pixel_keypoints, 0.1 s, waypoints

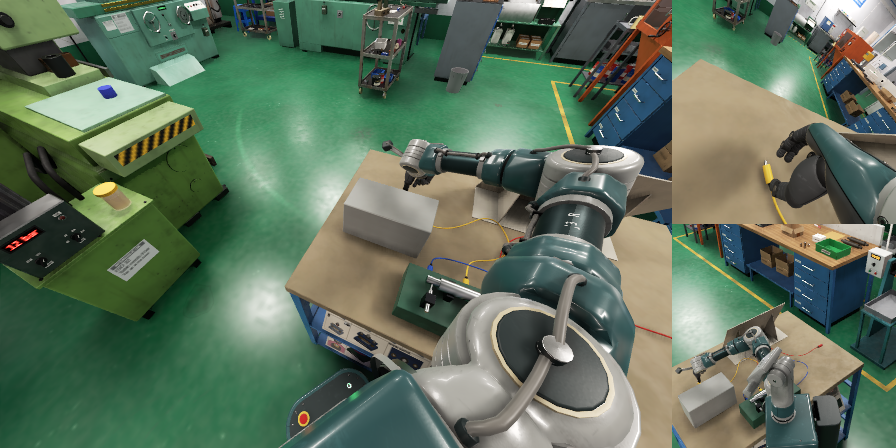R 265 -136 806, -4 57 82, 68 -59 45, 31, tips 15 24 124, 24 70 126, 6 70 125, -10 40 66, -21 39 59. Base. Head -30 52. Camera 617, 0 -61 -79

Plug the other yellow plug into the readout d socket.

R584403502566450501577438504t500500500i500500500m500499500r500500500l500500499 B500500500 E501500
